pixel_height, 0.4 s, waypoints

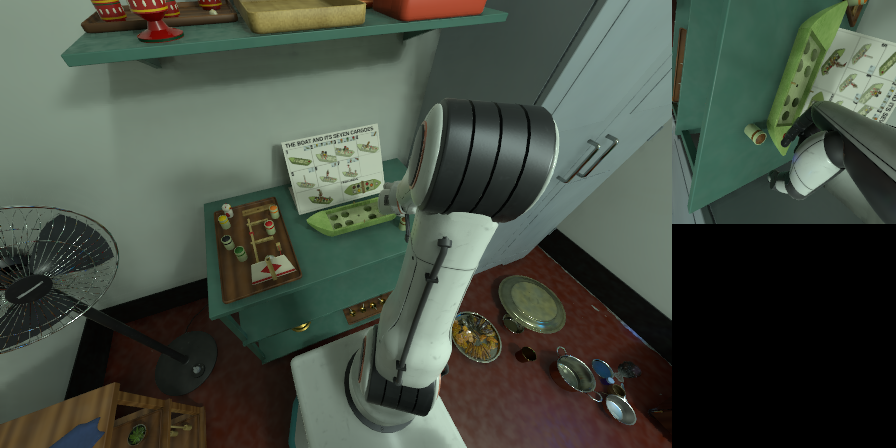R 267 657 641, 70 54 47, -71 48 52, 31, tips 22 30 176, 22 103 178, 9 62 105, -14 57 94, -30 55 85. Base. Camera 788, 0 76 65, 100 0 0

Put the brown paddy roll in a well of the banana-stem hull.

R407206130465516535499t500500500i500500500m500500500r500500500l500500500 B500500500
